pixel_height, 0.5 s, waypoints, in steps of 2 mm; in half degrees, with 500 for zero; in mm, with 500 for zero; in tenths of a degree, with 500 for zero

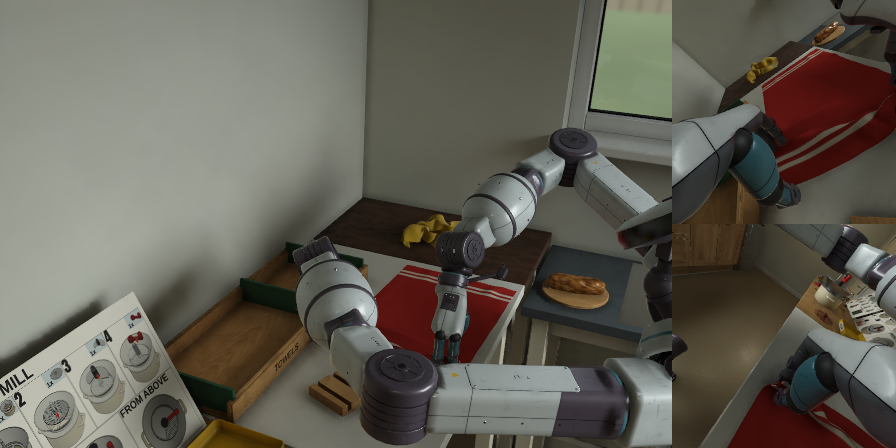R 259 942 1376, 0 100 -1, -38 0 -93, 0, tips 21 40 154, 29 60 154, 5 61 155. L 41 924 1484, 0 100 0, -43 0 -90, 73, tips 22 -11 153, 30 -105 155, 6 -104 155. Base. Camera 1803, 1 41 91, 100 -1 0

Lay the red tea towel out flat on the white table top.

R447365428499500500499t502518495i500492497m501496498 L347333432501501499501t500500500i500500500m500501500 B500500500
